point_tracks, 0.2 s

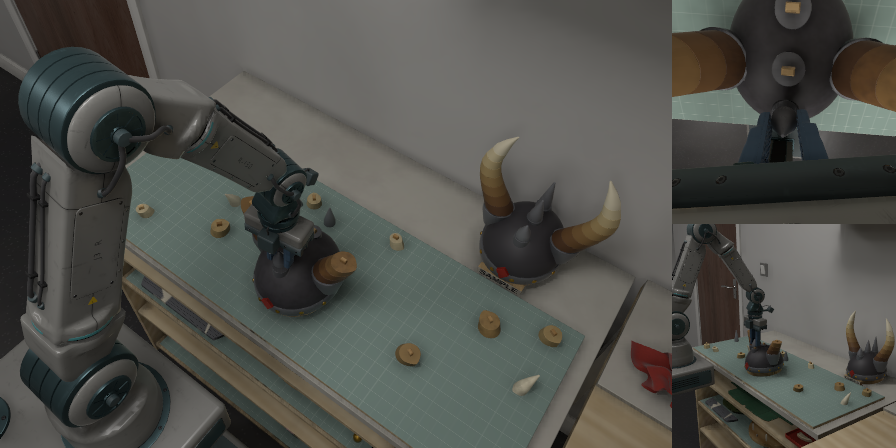R -101 59 1052, -6 58 81, 88 41 -23, 25. Base. Camera 1042, 2 -60 -80
0: (278.0, 216.9, 0.954)
1: (268.8, 250.3, 1.057)
2: (289.9, 260.8, 1.047)
base: (0.000, 0.000, 0.000)

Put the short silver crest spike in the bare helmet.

0: (278.1, 218.7, 0.958)
1: (271.6, 253.1, 1.060)
2: (287.4, 261.0, 1.052)
